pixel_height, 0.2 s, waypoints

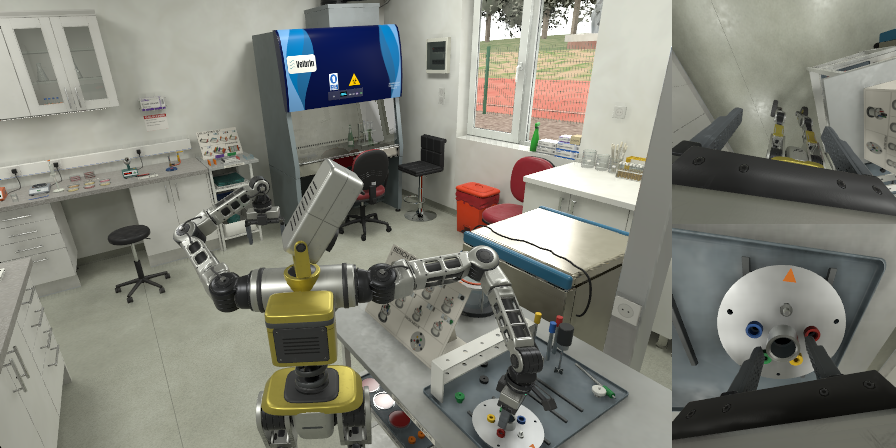R 404 954 843, -10 99 9, -67 0 -74, 57. L -296 630 1385, 0 100 0, 100 0 -1, 110. Base. Camera 1004, -3 39 92, 100 7 0

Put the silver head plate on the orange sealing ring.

R506416045500501499500 L266239373 B500500500
